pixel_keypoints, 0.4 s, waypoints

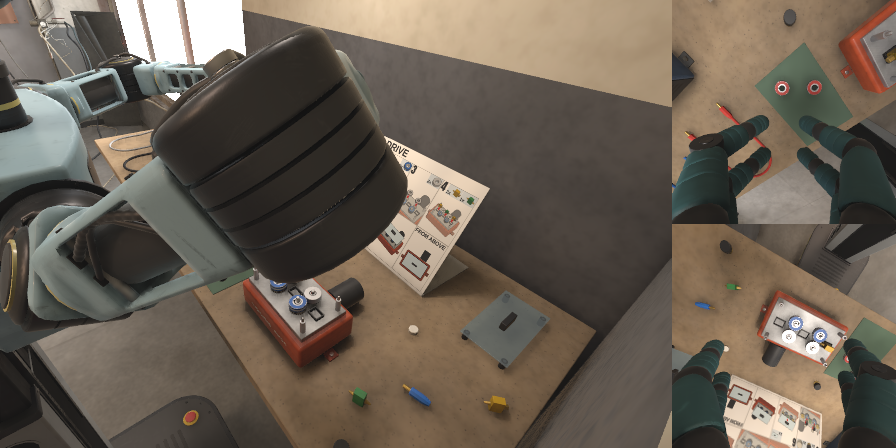R -40 13 575, -7 81 59, -92 -28 28, 112, tips 19 -66 131, 19 66 131, -19 66 131, -19 -66 131. L -221 -124 857, -6 81 59, 1 59 -81, 28, tips 19 22 131, 19 -22 131, -19 -21 131, -19 22 131. Base. Camera 1456, 6 -81 -58

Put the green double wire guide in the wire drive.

R494478494529566543451571446i500500500 L405354500408432496412416503t500500500i500499500m500500499r500499500 B500500500
